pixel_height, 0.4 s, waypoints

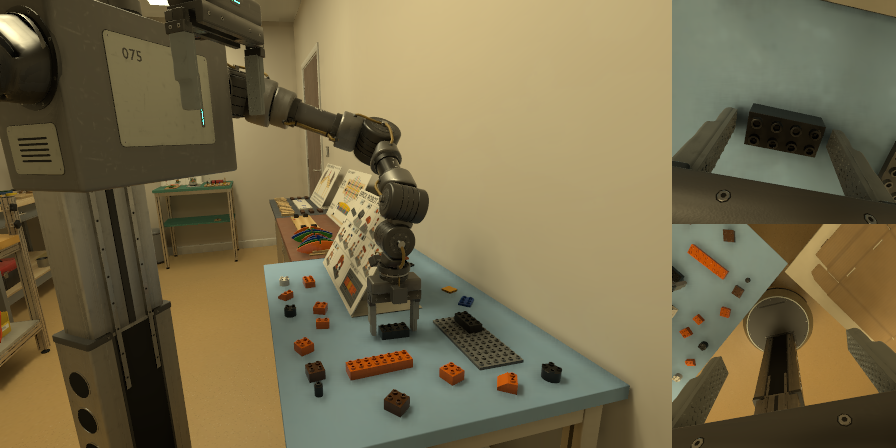R -130 -48 459, 0 100 0, -38 0 -93, 110. L 116 418 738, 0 100 0, 99 0 17, 84. Camera 439, -1 23 97, 100 3 0

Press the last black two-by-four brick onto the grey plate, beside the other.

R227102486 L392326020499500499469
